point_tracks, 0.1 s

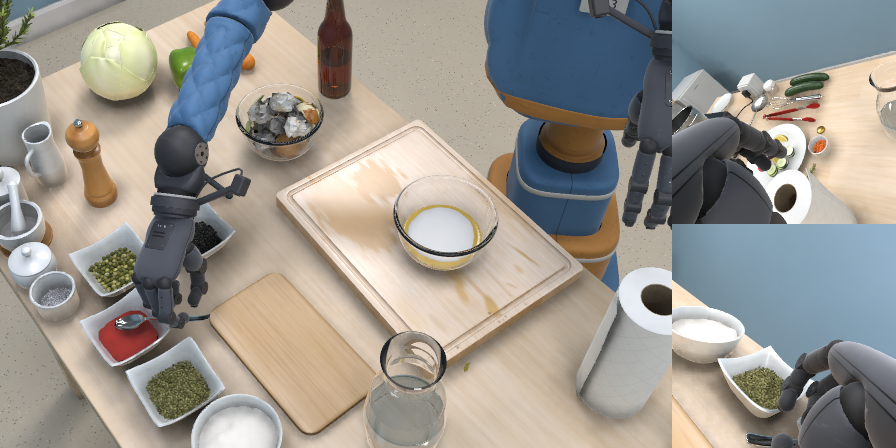R -203 123 1135, 20 83 52, -46 55 -70, 9, tips 17 29 108, 25 64 109, 6 44 75, -13 40 67. L 337 -54 929, 0 62 78, 11 -78 62, 96, tips 17 13 122, 29 -106 123, 6 -107 125, -18 -107 121. Camera 1021, 1 -63 -78
0: (159.7, 240.7, 1.072)
1: (192.6, 306.1, 1.145)
2: (180.3, 319.2, 1.125)
3: (0.017, 0.029, 0.108)
4: (0.025, 0.064, 0.109)
5: (0.006, 0.044, 0.075)
6: (-0.013, 0.040, 0.067)
10: (669.3, 94.8, 0.836)
11: (629.4, 137.6, 0.965)
12: (641.5, 214.3, 0.893)
13: (0.017, 0.013, 0.122)
14: (0.029, -0.106, 0.123)
15: (0.006, -0.107, 0.125)
16: (-0.018, -0.107, 0.121)

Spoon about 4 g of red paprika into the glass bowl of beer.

0: (156.9, 229.8, 1.054)
1: (190.5, 296.9, 1.127)
2: (178.0, 310.0, 1.107)
4: (0.026, 0.064, 0.109)
10: (669.5, 94.5, 0.836)
11: (629.4, 137.5, 0.965)
12: (641.6, 214.1, 0.893)
